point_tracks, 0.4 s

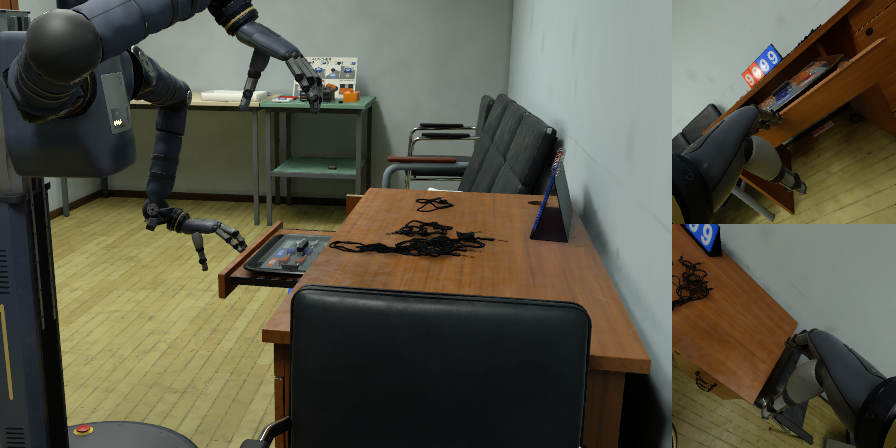R -94 -198 1276, -1 97 24, 100 2 -5, 96, tips 15 -12 123, 21 106 124, 4 106 125, -13 107 122, -28 104 102. L -303 90 2054, 48 87 12, -86 44 27, 96, tips 15 12 123, 21 -106 124, 4 -106 125, -13 -107 122, -28 -101 104. Base. Camera 1234, 1 -97 -24
0: (277.8, 28.7, 1.247)
1: (243.7, 103.0, 1.278)
2: (313.4, 103.9, 1.273)
3: (0.015, -0.012, 0.123)
4: (0.021, 0.106, 0.124)
5: (0.004, 0.106, 0.125)
6: (-0.013, 0.107, 0.122)
7: (-0.028, 0.104, 0.102)
10: (198.6, 217.5, 2.039)
11: (203.8, 265.8, 2.069)
12: (239.3, 247.2, 2.038)
13: (0.015, 0.012, 0.123)
14: (0.021, -0.106, 0.124)
15: (0.004, -0.106, 0.125)
16: (-0.013, -0.107, 0.122)
17: (-0.028, -0.101, 0.104)
base: (0.000, 0.000, 0.000)

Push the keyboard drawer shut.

0: (277.8, 28.7, 1.247)
1: (243.7, 103.1, 1.278)
2: (313.4, 103.9, 1.273)
10: (205.4, 218.0, 2.035)
11: (210.4, 266.4, 2.065)
12: (246.1, 247.8, 2.034)
13: (0.015, 0.012, 0.124)
14: (0.021, -0.106, 0.125)
15: (0.004, -0.107, 0.125)
16: (-0.013, -0.107, 0.121)
17: (-0.028, -0.104, 0.102)
base: (0.000, 0.000, 0.001)
